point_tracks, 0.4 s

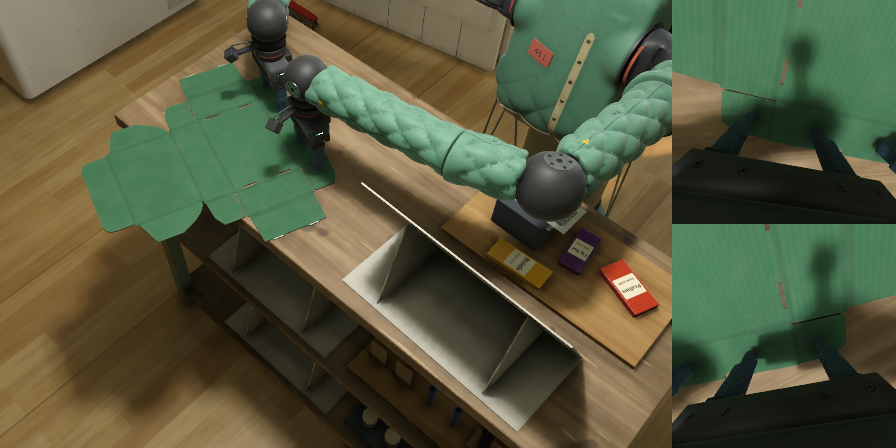R -142 -297 1678, -1 58 81, -45 -73 52, 79. L -58 -158 1579, -1 58 81, -45 -73 52, 80. Camera 1218, 1 -58 -81
0: (269.4, 52.2, 1.580)
1: (281.6, 106.8, 1.652)
2: (264.1, 79.1, 1.703)
10: (306.7, 109.6, 1.482)
11: (298.3, 133.7, 1.605)
12: (318.2, 165.2, 1.553)

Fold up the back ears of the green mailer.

0: (269.6, 56.4, 1.591)
1: (281.8, 110.5, 1.663)
2: (264.4, 82.8, 1.714)
10: (306.8, 113.5, 1.492)
11: (298.3, 137.2, 1.616)
12: (318.2, 168.6, 1.564)
